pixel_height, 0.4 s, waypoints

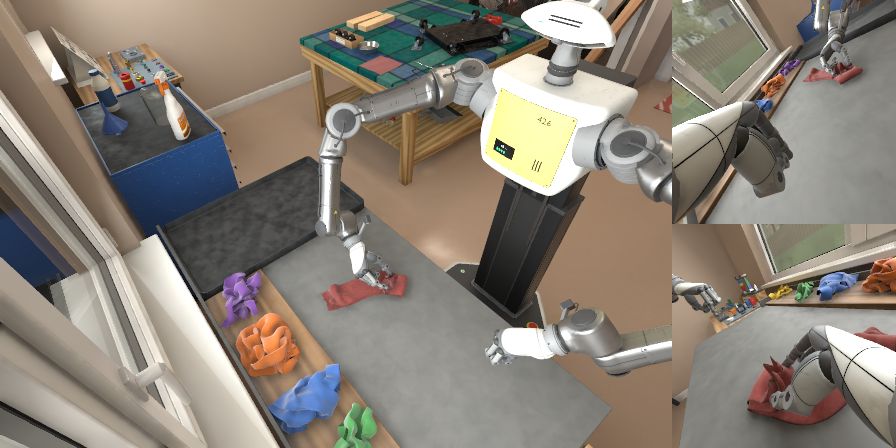R 91 1028 744, 78 57 -26, -32 0 -95, 26, tips 14 22 135, 16 80 136, 7 48 76, -11 44 67. L 334 939 435, -17 99 3, 97 17 -15, 0, tips 22 -48 87, 19 -51 134, 7 -47 80, -10 -43 71. Base. Camera 1061, -5 72 70, 100 7 0

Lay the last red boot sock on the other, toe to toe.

R384277033500500500510t499493499i500507499m500500504r500500504 Lt500500500i500501500r500501500 B500500500
